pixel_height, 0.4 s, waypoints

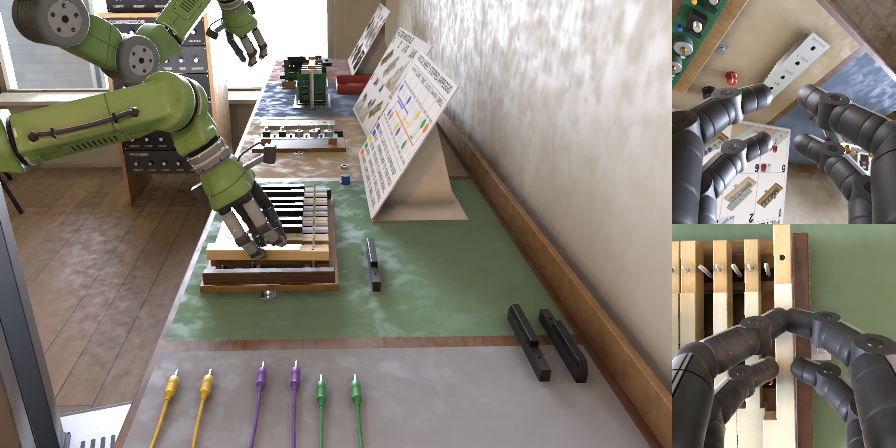R -104 411 825, 49 87 1, 3 0 -100, 0, tips 19 -3 145, 18 7 146, -18 11 146, -18 -11 146. L -219 247 1577, 19 85 49, -66 -26 70, 15, tips 19 16 146, 18 -16 146, -18 -16 146, -18 15 146. Base. Camera 486, 0 42 91, 100 0 0

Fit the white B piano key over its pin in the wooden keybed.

R269247065500501498500t500528481i500460469m500459471r500541471 L251055239500500500501t500499500i500501500m500501500r500500500 B500500500
